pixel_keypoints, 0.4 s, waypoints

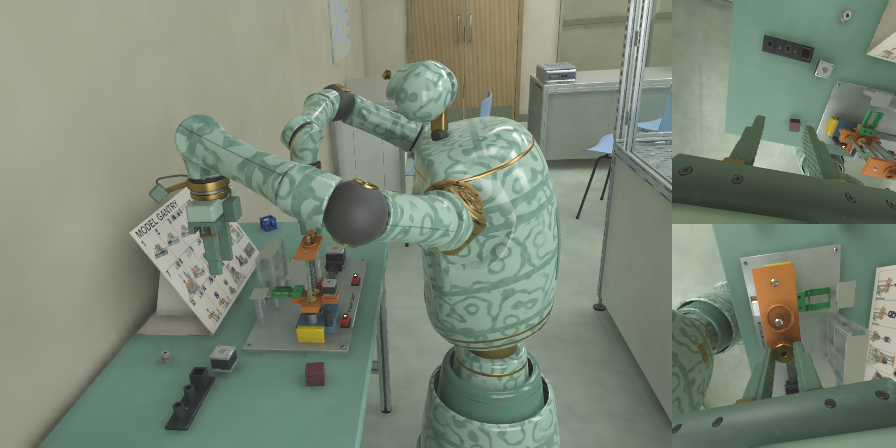R -56 10 1258, 7 93 37, -100 5 7, 24. L -199 64 974, 7 93 37, 15 -38 91, 46. Base. Camera 704, -8 -92 -37

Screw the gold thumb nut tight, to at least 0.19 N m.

R468429500478507491470502508 L375456500 B500500500
